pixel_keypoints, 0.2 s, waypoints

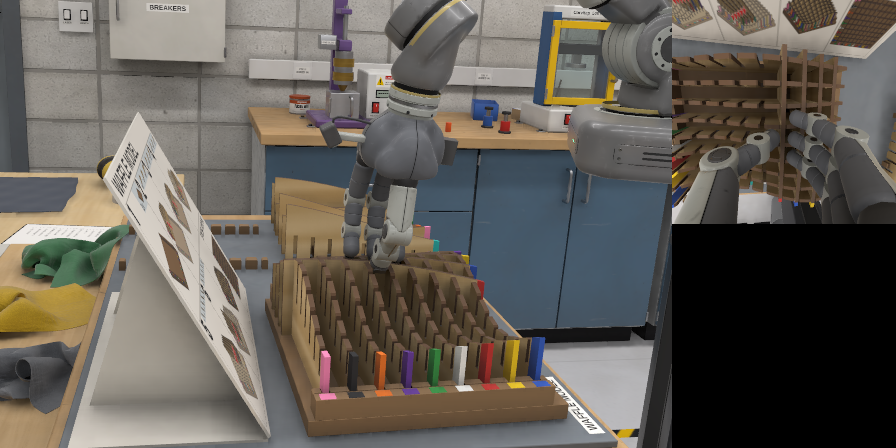R 53 31 979, -19 92 35, -17 -38 91, 10, tips 0 -18 176, 30 15 178, 0 15 178, -30 16 178. Base. Camera 428, 5 -96 -27

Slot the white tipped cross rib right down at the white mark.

R563392499545538497539521502t500498500i500502500m500502500r500502500
